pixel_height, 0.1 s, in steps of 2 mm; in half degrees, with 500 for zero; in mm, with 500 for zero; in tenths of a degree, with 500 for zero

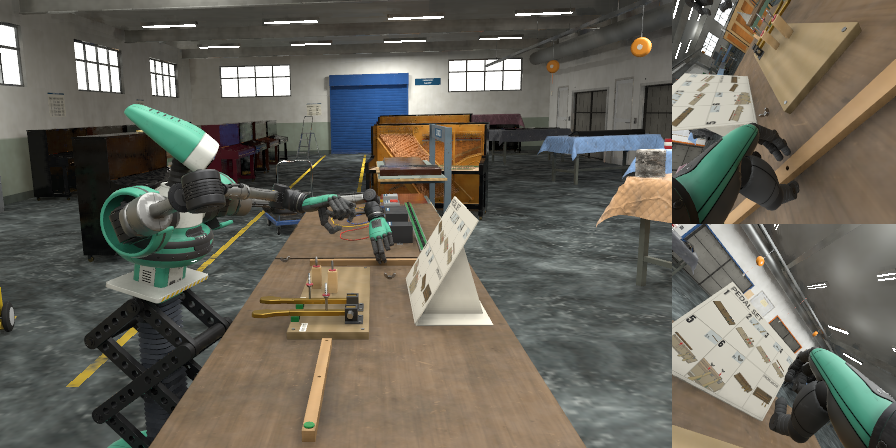R 23 316 1671, 56 74 -37, 75 -64 -14, 14, tips 17 27 106, 17 67 108, 6 44 74, -10 40 66, -21 39 59. L 148 500 2047, 25 97 -1, 8 -1 100, 37, tips 15 -21 124, 24 -73 125, 6 -73 125, -10 -40 66, -21 -39 60. Base. Camera 1376, 0 18 98, 100 2 0

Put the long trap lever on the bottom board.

R346226530500500500501t500500501i500499500m500500500r500500500l500500500 L381258435500500500501t500500500i500501500m500501500r500500500l501500500 B500500500
